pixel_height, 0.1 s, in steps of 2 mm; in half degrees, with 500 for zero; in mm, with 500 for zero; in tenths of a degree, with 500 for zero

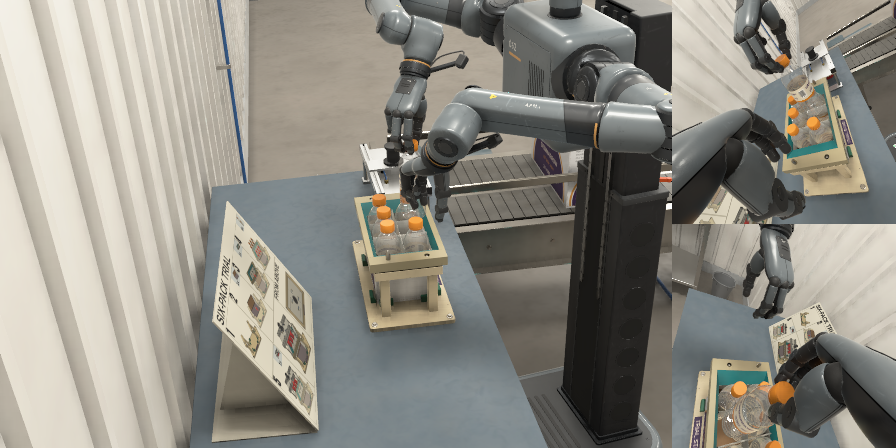R 99 740 1606, 0 100 -2, -52 -2 -86, 21, tips 16 28 123, 25 66 125, 6 65 125, -13 42 57. L 115 775 1395, 0 100 1, 49 1 -87, 48, tips 17 -14 123, 26 -79 125, 6 -79 125, -13 -40 67. Base. Camera 1877, -4 50 87, 100 8 0

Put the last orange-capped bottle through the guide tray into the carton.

R409151559501500501486t503529489i499484495m500485493r500499500 L428206551500500500501t500500500i500500500m500501500r500500500 B500500500
